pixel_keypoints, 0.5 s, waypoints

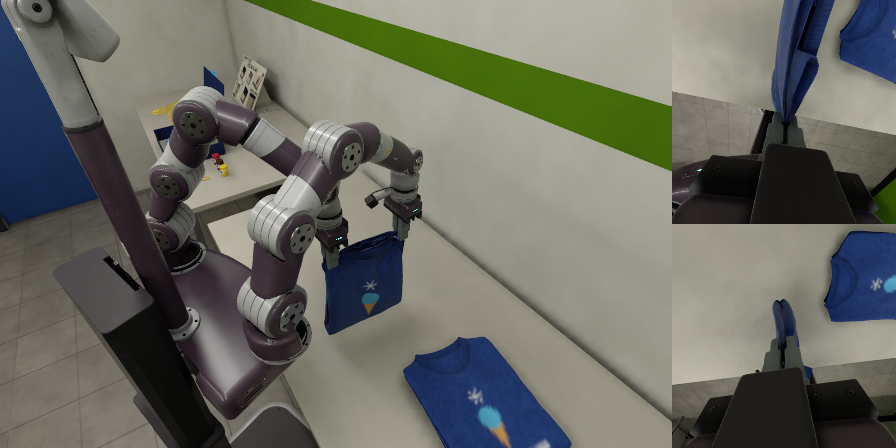R 172 26 1054, 5 78 62, 52 52 -68, 9. L -13 91 965, 5 78 63, 52 52 -68, 9. Base. Camera 1034, -5 -78 -63

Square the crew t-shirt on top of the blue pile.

R566458500561510497565516503 L491497500496558502492550497 B500500500
